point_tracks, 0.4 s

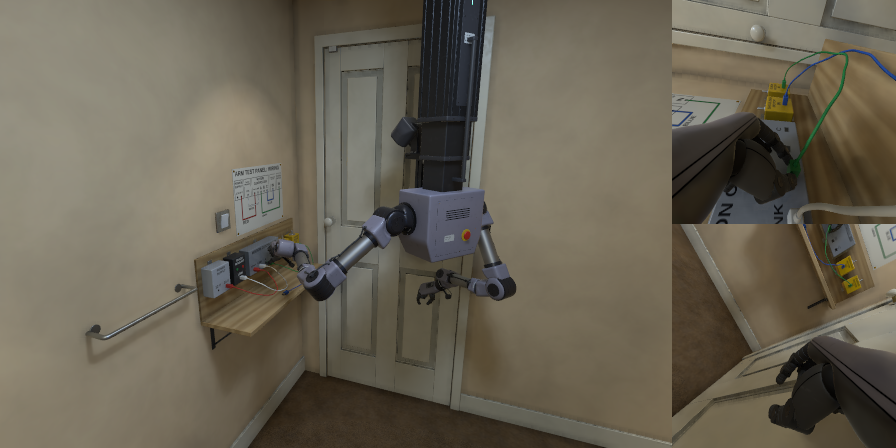R 467 417 1887, -2 78 63, -98 -14 14, 15, tips 14 25 124, 22 67 126, 5 43 74, -11 40 66, -27 38 59. L -316 177 1703, -66 57 49, -24 46 -86, 3, tips 15 -34 124, 21 -59 125, 5 -45 63, -12 -43 56, -28 -40 50. Base. Camera 1532, 0 -97 -24
0: (426.8, 286.3, 1.811)
1: (426.1, 301.9, 1.884)
2: (419.4, 300.7, 1.889)
3: (0.014, 0.025, 0.124)
4: (0.022, 0.067, 0.126)
5: (0.005, 0.043, 0.074)
6: (-0.011, 0.040, 0.066)
7: (-0.027, 0.038, 0.059)
10: (284.1, 246.6, 1.645)
11: (268.3, 261.2, 1.694)
12: (270.2, 258.6, 1.713)
13: (0.015, -0.034, 0.124)
14: (0.021, -0.059, 0.125)
15: (0.005, -0.045, 0.063)
16: (-0.012, -0.043, 0.056)
17: (-0.028, -0.040, 0.050)
base: (0.000, 0.000, 0.000)

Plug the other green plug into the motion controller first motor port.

0: (426.7, 286.3, 1.811)
1: (426.0, 301.9, 1.884)
2: (419.2, 300.7, 1.890)
4: (0.023, 0.068, 0.126)
10: (283.9, 246.5, 1.646)
11: (268.2, 261.0, 1.695)
12: (269.9, 258.7, 1.713)
13: (0.019, -0.049, 0.119)
14: (0.020, -0.044, 0.120)
